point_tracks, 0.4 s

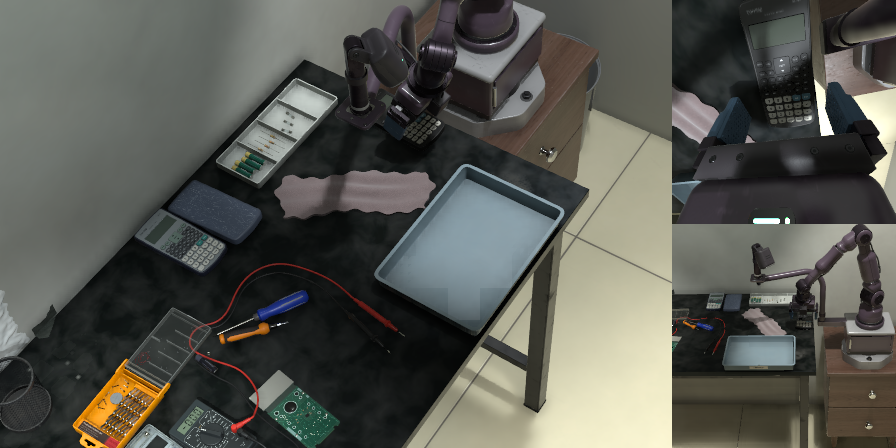R 135 -200 1980, -17 40 90, 64 -65 41, 94. Camera 1522, -10 -60 -80
0: (427.5, 74.6, 1.872)
1: (391.3, 129.9, 1.957)
2: (430.6, 90.5, 2.004)

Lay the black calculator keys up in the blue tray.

0: (423.4, 73.8, 1.881)
1: (387.2, 128.6, 1.966)
2: (426.9, 89.7, 2.012)
